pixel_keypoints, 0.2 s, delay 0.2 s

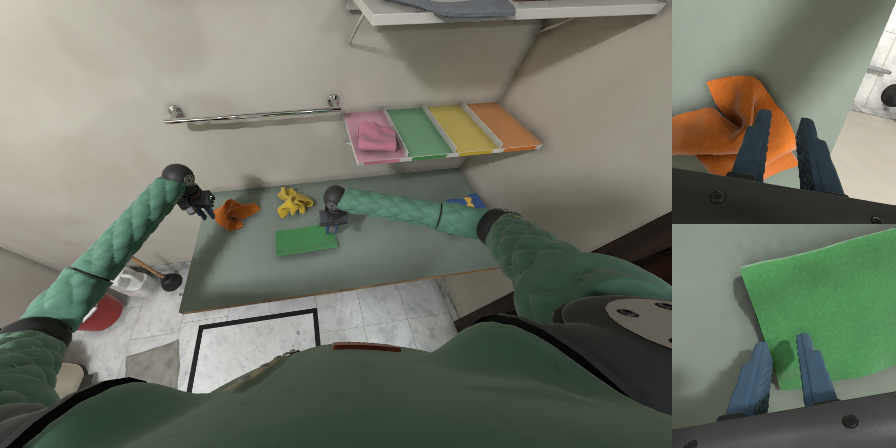R -21 30 955, -9 58 81, -98 10 -18, 22. L -512 -32 899, -1 57 82, -99 12 -9, 22. Base. Head -9 54. Camera 1602, 0 -58 -82

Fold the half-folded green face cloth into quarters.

R498489524502512524489515520 L357457500 B500500500 E500499
